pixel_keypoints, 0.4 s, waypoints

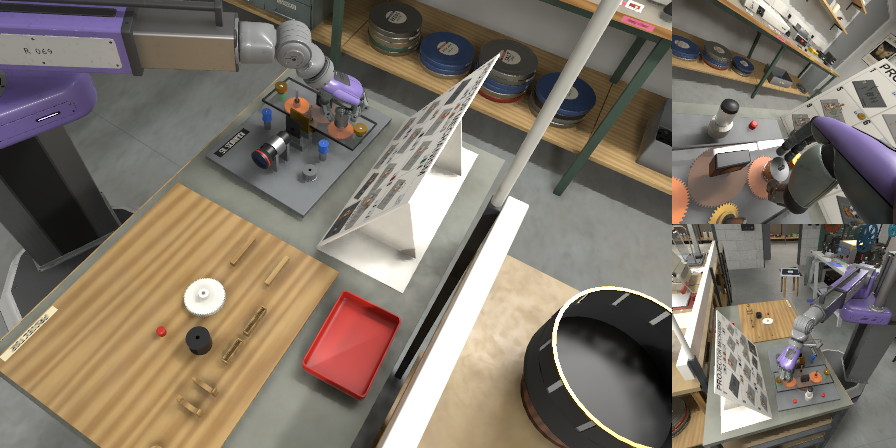R 15 -245 1095, -6 56 83, 98 -12 15, 34, tips 15 23 122, 23 72 123, 6 72 123, -9 31 78, -18 32 70. Base. Camera 842, 6 -56 -83

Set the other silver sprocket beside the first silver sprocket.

R509273504498339505512337502t500505500i500494500m500494500r500500499l500500500 B500500500
